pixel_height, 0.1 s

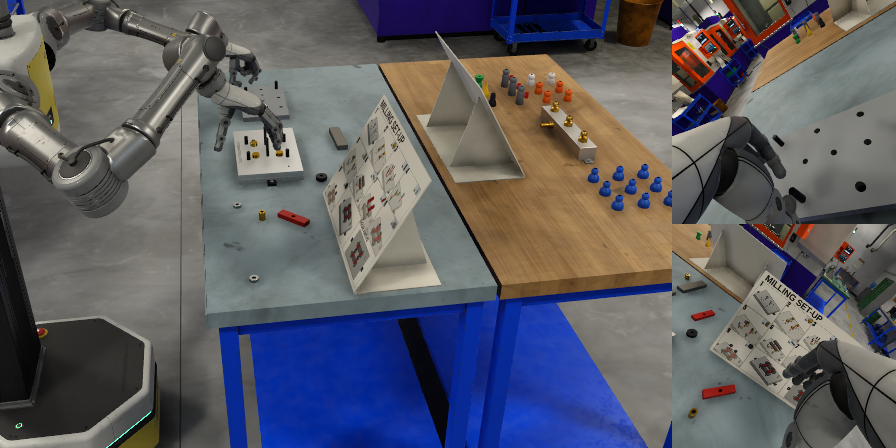R -188 775 1525, 0 100 0, 99 0 17, 104, tips 9 -10 133, 25 112 135, 7 113 135, -11 113 131. L -282 985 2342, 5 100 3, -87 5 -49, 10, tips 17 -32 122, 18 -70 123, 7 -47 80, -11 -43 71. Base. Camera 1035, 0 54 84, 100 0 0

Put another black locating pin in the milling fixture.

R246141261500500500500 L244085044500500500501t500500500i500500500m500500500r500500500
